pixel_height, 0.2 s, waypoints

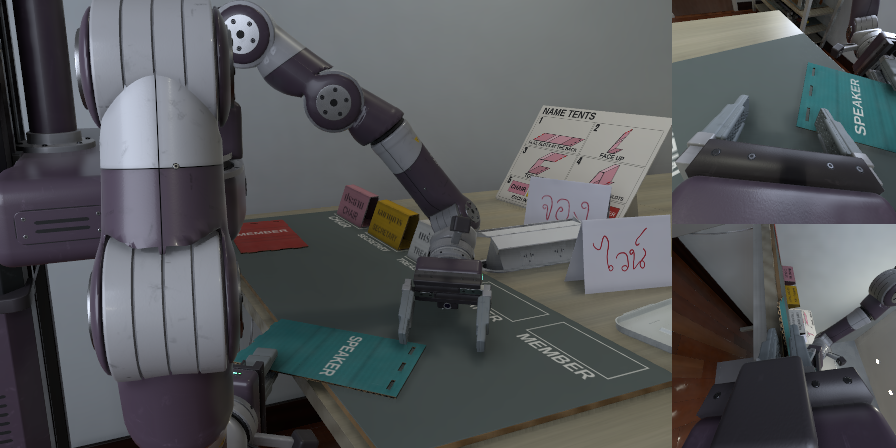R -92 391 709, 20 0 98, 0 -100 0, 18. L 146 369 754, -21 51 -83, -96 2 26, 94. Base. Camera 400, 0 27 96, 100 0 0

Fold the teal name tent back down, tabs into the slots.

R264364011500500500482 L441336030500500499500 B500500500
